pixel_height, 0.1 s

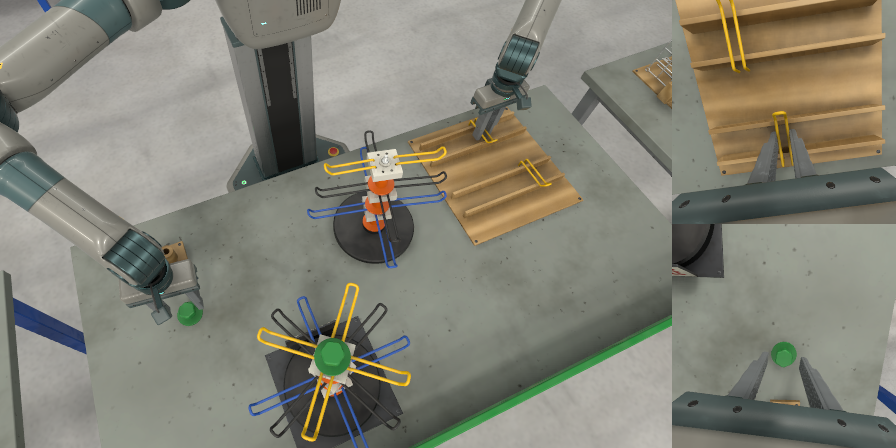R -316 893 280, 0 100 0, -96 0 -29, 57. L 411 918 783, 0 100 0, -92 0 -40, 21. Base. Camera 944, 1 88 47, 100 -1 0

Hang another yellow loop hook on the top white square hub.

R182306051 L482126055500509500479 B500500500
